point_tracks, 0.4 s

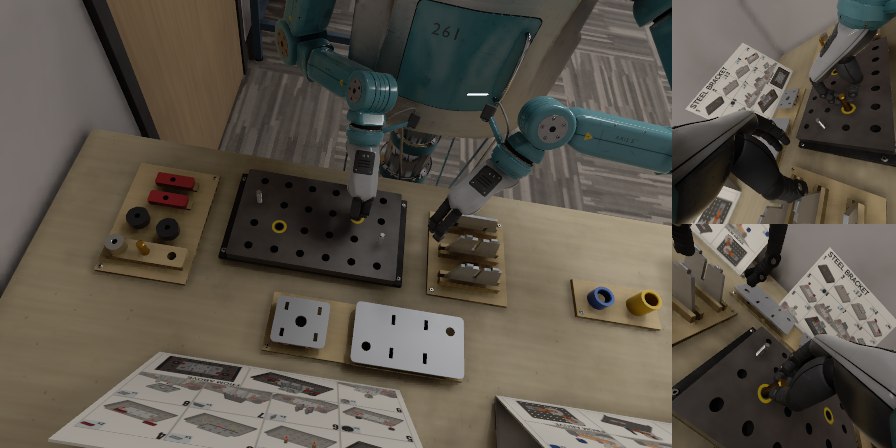R 47 -33 858, -7 51 86, -13 85 -51, 7, tips 16 35 124, 21 58 125, 4 56 123. L 206 -8 786, -9 48 87, 73 -56 39, 57, tips 15 -11 125, 24 -83 125, 6 -83 125. Base. Camera 800, 10 -48 -87
0: (367.5, 168.3, 0.755)
1: (359.8, 200.3, 0.865)
2: (358.4, 211.8, 0.852)
3: (0.016, 0.035, 0.124)
4: (0.021, 0.058, 0.125)
5: (0.004, 0.056, 0.123)
10: (475.0, 180.3, 0.682)
11: (463.4, 206.7, 0.801)
12: (436.2, 230.6, 0.771)
13: (0.015, -0.011, 0.125)
14: (0.024, -0.083, 0.125)
15: (0.006, -0.083, 0.125)
base: (0.000, 0.000, 0.000)

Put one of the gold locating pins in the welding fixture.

0: (365.2, 174.9, 0.771)
1: (357.8, 206.9, 0.880)
2: (356.7, 215.4, 0.869)
3: (0.017, 0.046, 0.121)
4: (0.020, 0.048, 0.122)
5: (0.004, 0.054, 0.123)
10: (474.9, 180.3, 0.682)
11: (463.3, 206.8, 0.801)
12: (436.2, 230.5, 0.771)
